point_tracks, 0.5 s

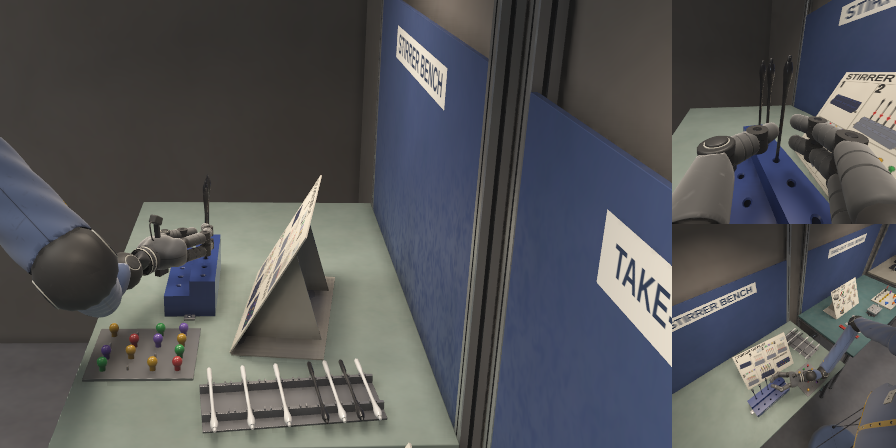R -314 23 1967, 42 -27 86, 91 13 -40, 13, tips 0 -18 177, 15 17 178, -15 17 178. Base. Camera 866, 3 -94 -34
0: (164.5, 249.2, 1.864)
1: (189.9, 232.3, 1.974)
2: (202.1, 234.3, 1.961)
3: (0.000, -0.018, 0.177)
4: (0.015, 0.017, 0.178)
5: (-0.015, 0.017, 0.178)
base: (0.000, 0.000, 0.000)

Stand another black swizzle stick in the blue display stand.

0: (163.3, 249.8, 1.760)
1: (191.7, 249.3, 1.874)
2: (199.0, 244.7, 1.866)
3: (0.000, -0.013, 0.174)
4: (0.015, 0.013, 0.176)
5: (-0.015, 0.013, 0.176)
